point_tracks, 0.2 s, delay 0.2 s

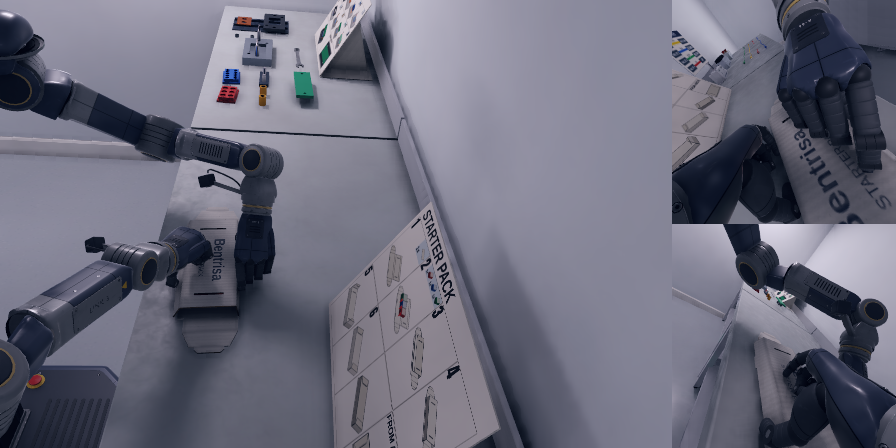R -292 81 1078, 1 53 85, 35 -80 49, 45, tips 22 4 120, 18 85 123, 6 44 75, -10 40 66, -22 39 60. L -190 109 1095, -20 78 60, -10 -62 78, 25, tips 16 -19 106, 16 -75 108, 7 -43 75, -10 -40 67, -22 -39 60. Base. Camera 1634, 10 -78 -61
0: (171.8, 232.5, 0.976)
1: (179.8, 277.5, 1.062)
2: (195.8, 250.0, 1.094)
3: (0.022, 0.004, 0.120)
4: (0.018, 0.085, 0.123)
5: (0.006, 0.044, 0.075)
6: (-0.010, 0.040, 0.066)
7: (-0.022, 0.039, 0.060)
10: (246.7, 231.4, 1.023)
11: (241.0, 269.4, 1.113)
12: (240.1, 285.1, 1.077)
13: (0.016, -0.019, 0.106)
14: (0.016, -0.075, 0.108)
15: (0.007, -0.043, 0.075)
16: (-0.010, -0.040, 0.067)
17: (-0.022, -0.039, 0.060)
base: (0.000, 0.000, 0.000)

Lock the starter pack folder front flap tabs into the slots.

0: (177.0, 230.6, 0.970)
1: (188.2, 272.1, 1.061)
2: (200.6, 249.5, 1.086)
3: (0.011, 0.010, 0.119)
4: (0.016, 0.088, 0.123)
5: (0.006, 0.043, 0.075)
7: (-0.021, 0.039, 0.060)
10: (243.3, 232.5, 1.022)
11: (237.7, 270.4, 1.112)
12: (236.7, 286.1, 1.076)
13: (0.019, -0.018, 0.107)
14: (0.016, -0.074, 0.107)
15: (0.006, -0.044, 0.075)
16: (-0.010, -0.040, 0.066)
